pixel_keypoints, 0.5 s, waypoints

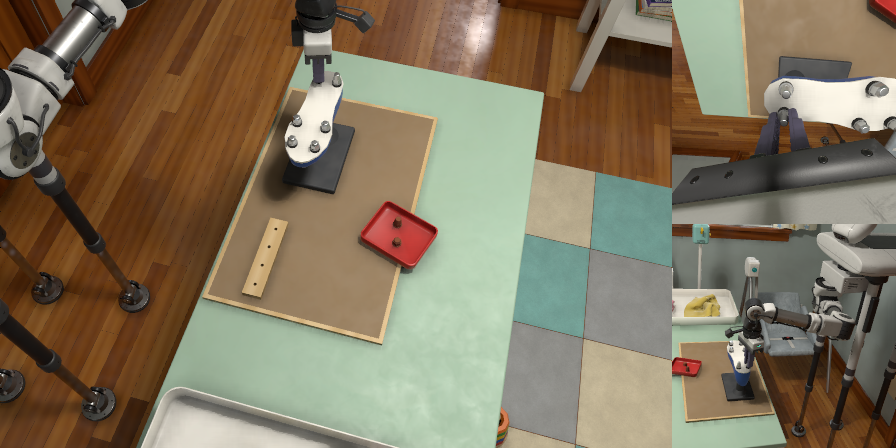R -33 -288 1184, 0 51 86, 4 86 -51, 14. Camera 1051, 0 -51 -86

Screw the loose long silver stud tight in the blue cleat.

R480197500474262500491282499
